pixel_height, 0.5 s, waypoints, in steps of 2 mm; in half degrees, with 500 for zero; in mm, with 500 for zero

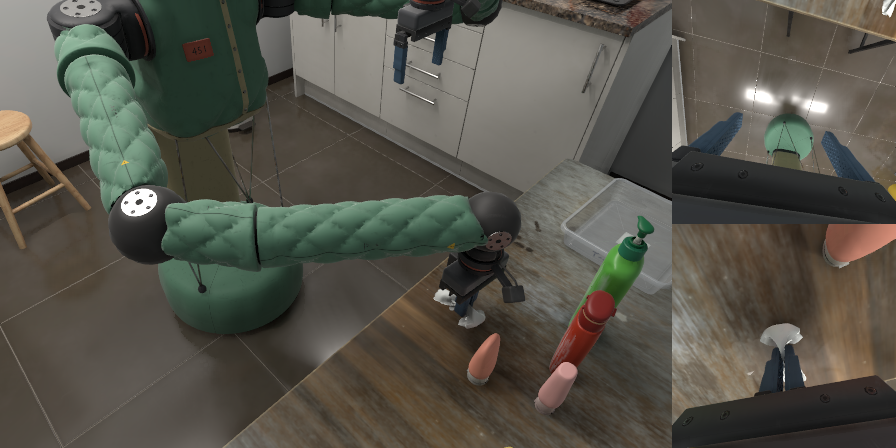R 228 688 507, 0 100 0, -79 0 -61, 5. L 167 427 903, 0 100 0, -72 0 -69, 110. Camera 1461, 0 69 72, 100 0 0

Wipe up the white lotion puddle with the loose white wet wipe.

R455314385500500501498 L418066516500500500500
